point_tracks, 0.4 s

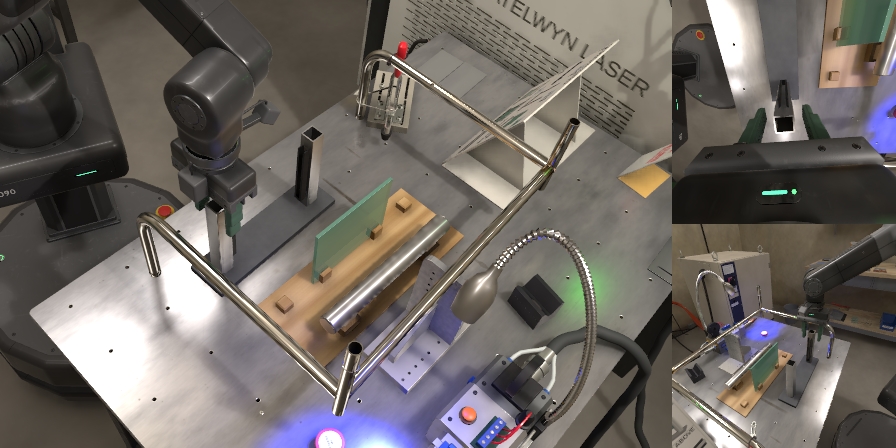R -164 -14 910, -10 58 81, 74 58 -33, 52. Camera 888, 8 -59 -80
0: (211.7, 155.4, 0.813)
1: (199.0, 197.8, 0.922)
2: (234.5, 227.9, 0.898)

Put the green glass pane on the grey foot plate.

0: (234.1, 122.0, 0.776)
1: (223.0, 174.2, 0.883)
2: (251.9, 197.9, 0.864)
